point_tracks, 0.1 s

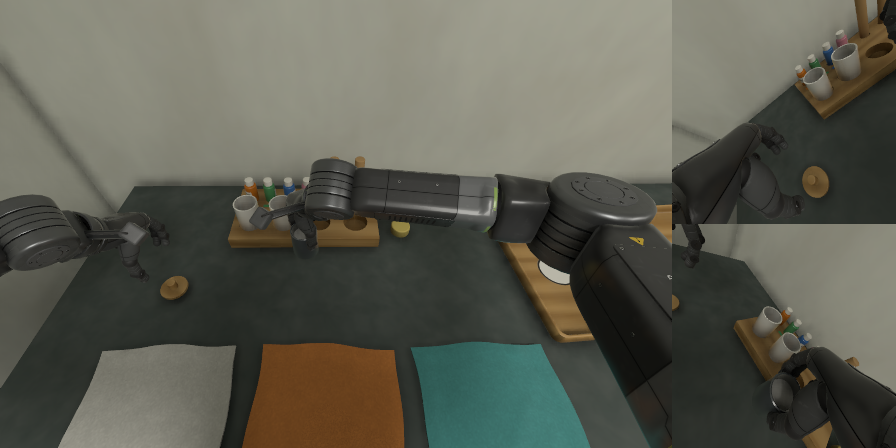R -65 21 622, 0 67 74, -45 -66 60, 46, tips 15 16 124, 24 77 125, 6 76 125, -10 43 56, -22 42 51. L -352 64 582, 0 67 74, 1 74 -67, 68, tips 15 -6 124, 24 -88 125, 6 -88 125, -10 -40 66, -21 -39 59. Base. Head 3 46. Camera 591, 0 -67 -74
0: (298.0, 188.9, 0.534)
1: (309.8, 244.5, 0.603)
2: (297.5, 222.6, 0.642)
3: (0.015, 0.016, 0.124)
4: (0.024, 0.077, 0.125)
5: (0.006, 0.076, 0.125)
6: (-0.010, 0.043, 0.056)
7: (-0.022, 0.042, 0.051)
10: (118.2, 212.7, 0.493)
11: (141.6, 276.1, 0.552)
12: (159.7, 238.8, 0.611)
13: (0.015, -0.006, 0.124)
14: (0.024, -0.088, 0.125)
15: (0.006, -0.088, 0.125)
16: (-0.010, -0.040, 0.066)
17: (-0.021, -0.039, 0.059)
base: (0.000, 0.000, 0.000)
head: (0.050, 0.800)

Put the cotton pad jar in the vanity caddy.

0: (303.4, 175.3, 0.557)
1: (312.8, 227.9, 0.630)
2: (304.4, 211.8, 0.662)
3: (0.017, 0.039, 0.120)
4: (0.023, 0.063, 0.123)
5: (0.006, 0.065, 0.122)
7: (-0.021, 0.041, 0.052)
10: (118.4, 212.8, 0.494)
11: (141.8, 276.2, 0.553)
12: (159.8, 238.9, 0.612)
